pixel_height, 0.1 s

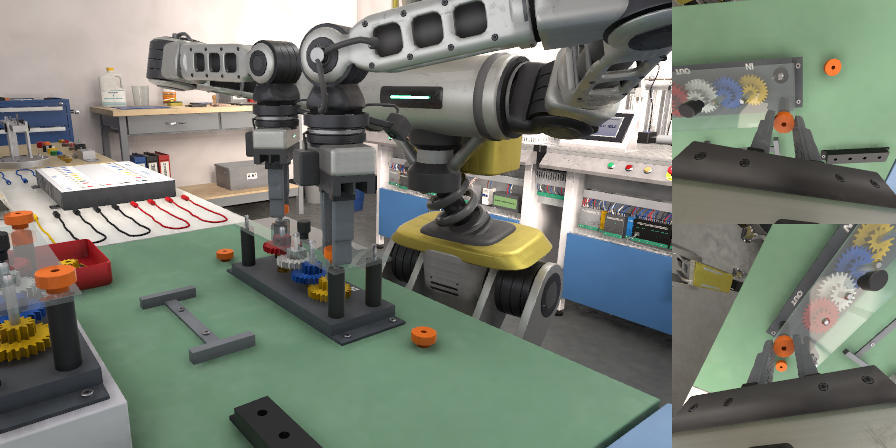R -86 186 799, 0 100 0, -11 0 -99, 26. L 0 185 585, 0 100 0, 32 0 -95, 26. Base. Camera 285, 0 26 97, 100 0 0

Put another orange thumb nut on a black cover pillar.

R279206098500553500474 L335249099499556501474 B500500500
